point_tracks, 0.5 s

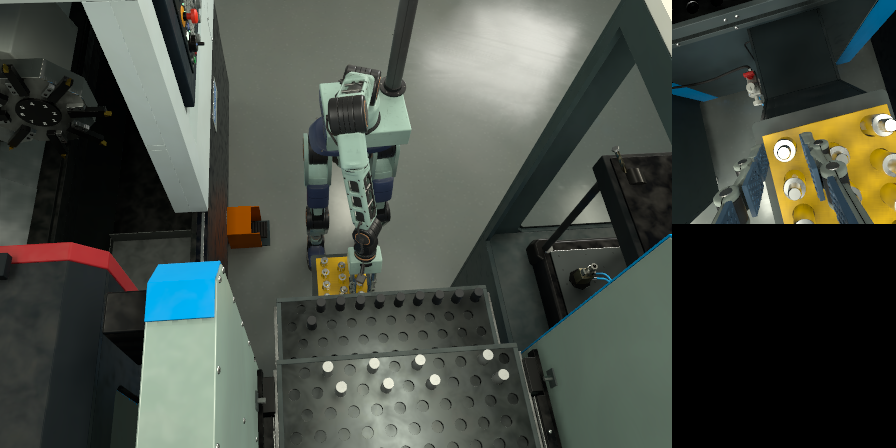R 81 209 1755, -2 68 74, -100 5 -8, 38. Base. Camera 1723, 4 -47 -88
0: (362.9, 265.9, 1.667)
1: (370.0, 289.1, 1.757)
2: (351.6, 290.3, 1.753)
base: (0.000, 0.000, 0.000)

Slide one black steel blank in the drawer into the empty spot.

0: (362.5, 256.5, 1.604)
1: (369.9, 281.0, 1.695)
2: (350.8, 282.3, 1.690)
